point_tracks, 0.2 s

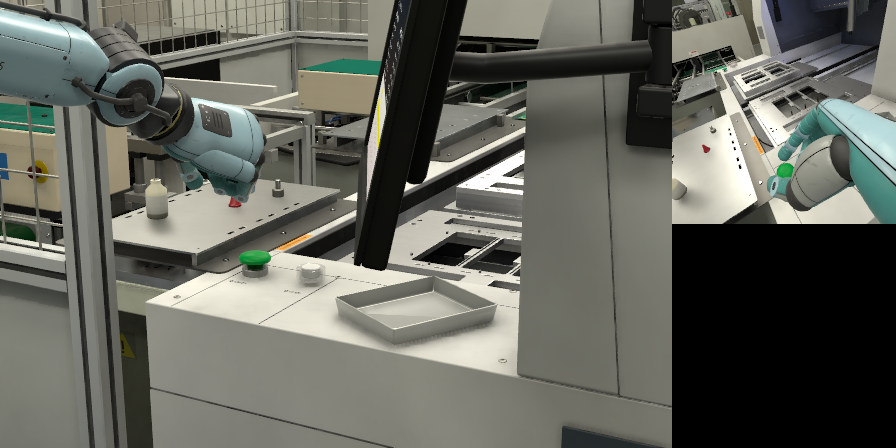R -144 -56 1322, -19 49 85, 96 -8 26, 12, tips 18 35 148, 18 77 149, 7 52 89, -12 48 79, -25 47 71. Camera 442, -1 -96 -27
0: (223.5, 117.6, 1.220)
1: (199.6, 176.3, 1.318)
2: (226.5, 174.4, 1.326)
3: (0.018, 0.035, 0.148)
4: (0.018, 0.077, 0.149)
5: (0.007, 0.052, 0.089)
6: (-0.012, 0.048, 0.079)
7: (-0.025, 0.047, 0.071)

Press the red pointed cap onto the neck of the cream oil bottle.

0: (238.9, 116.3, 1.298)
1: (211.3, 172.3, 1.394)
2: (236.2, 170.1, 1.404)
3: (0.018, 0.035, 0.147)
4: (0.017, 0.077, 0.149)
